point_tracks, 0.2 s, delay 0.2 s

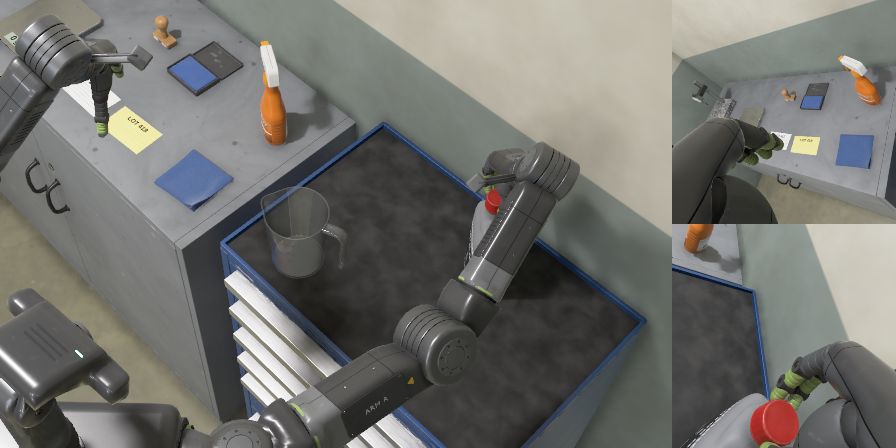R 276 -45 1564, -1 58 81, -19 -80 57, 31, tips 14 22 124, 24 68 125, 6 68 125, -10 43 56, -22 42 51. L -337 -185 1356, -1 58 81, -1 81 -58, 96, tips 15 12 123, 21 -106 124, 4 -106 125, -13 -107 122, -28 -104 102. Camera 1480, 1 -58 -81
0: (508.0, 151.6, 1.466)
1: (501.0, 208.8, 1.549)
2: (492.3, 185.2, 1.578)
3: (0.014, 0.022, 0.124)
4: (0.024, 0.068, 0.125)
5: (0.006, 0.068, 0.125)
6: (-0.010, 0.043, 0.056)
7: (-0.022, 0.042, 0.051)
10: (91.3, 37.6, 1.259)
11: (101.5, 127.5, 1.322)
12: (113.8, 70.1, 1.390)
13: (0.015, 0.012, 0.123)
14: (0.021, -0.106, 0.124)
15: (0.004, -0.106, 0.125)
16: (-0.013, -0.107, 0.122)
17: (-0.028, -0.104, 0.102)

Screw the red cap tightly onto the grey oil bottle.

0: (507.4, 153.1, 1.469)
1: (499.2, 206.6, 1.557)
2: (493.0, 189.8, 1.577)
3: (0.017, 0.047, 0.117)
4: (0.022, 0.055, 0.122)
5: (0.006, 0.058, 0.121)
6: (-0.011, 0.042, 0.056)
7: (-0.021, 0.041, 0.051)
10: (91.3, 37.7, 1.259)
11: (101.5, 127.6, 1.322)
12: (113.8, 70.1, 1.390)
